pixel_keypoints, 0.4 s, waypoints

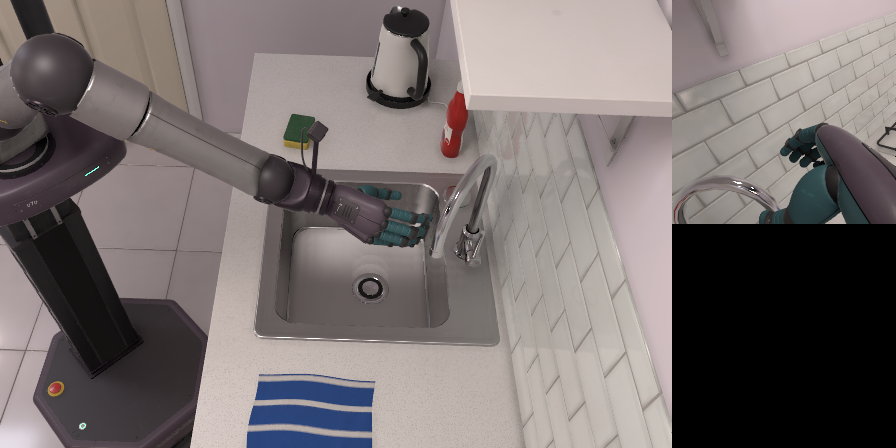R 122 -27 1072, 79 -1 61, 52 53 -67, 67, tips 15 6 125, 21 88 125, 4 88 125, -12 88 122, -27 89 109. Camera 2093, 2 -62 -79

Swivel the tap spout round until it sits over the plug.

R532484520572466516600501522t500504500i500494500m500494500r500494500l500495500
